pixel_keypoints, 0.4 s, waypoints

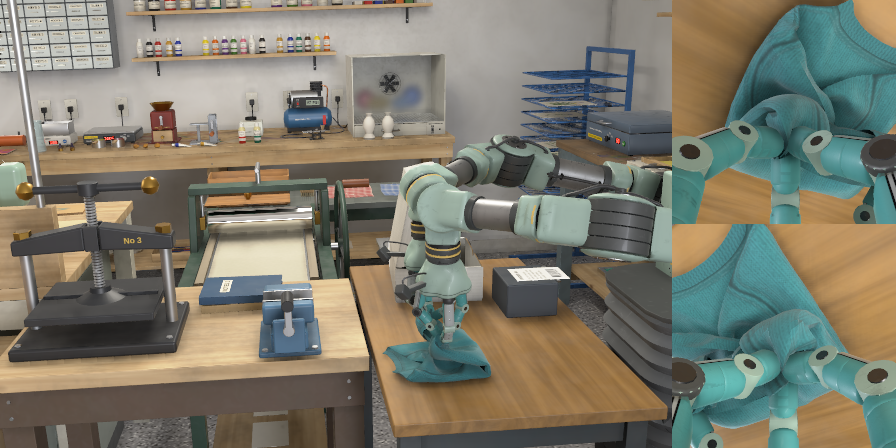R 180 170 1380, 7 98 18, 83 -16 54, 2, tips 0 -11 143, 7 4 142, -7 4 142. L 191 196 1295, 6 93 37, -90 -11 43, 2, tips 0 10 143, 8 -4 142, -7 -3 142. Base. Camera 622, -3 -96 -27

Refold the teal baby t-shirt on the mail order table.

R582558503578653500590648503t500517489i480488485m521488485 L594591503588678504604683501t500483489i477513483m521511485 B500500500
